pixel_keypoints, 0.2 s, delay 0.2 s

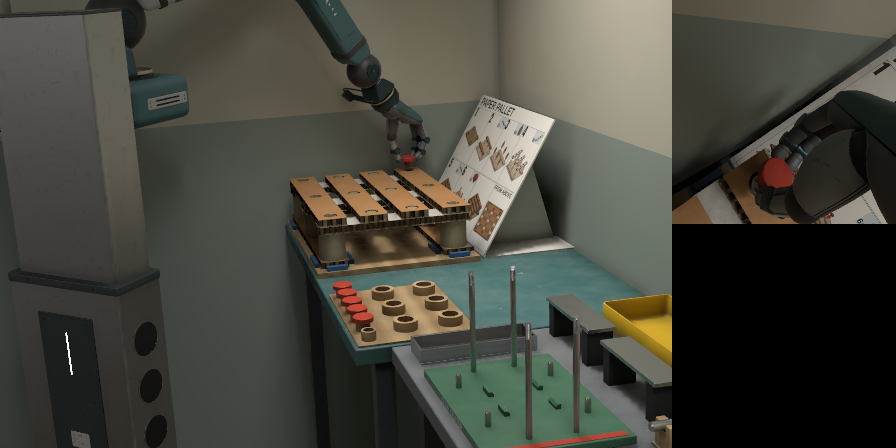R 161 -158 2245, 6 96 26, 85 -19 50, 27, tips 15 27 124, 21 69 125, 4 69 125. Base. Camera 563, -6 -97 -25

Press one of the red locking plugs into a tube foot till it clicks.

R566329502563407503575405500t501511497i500492498m500496499
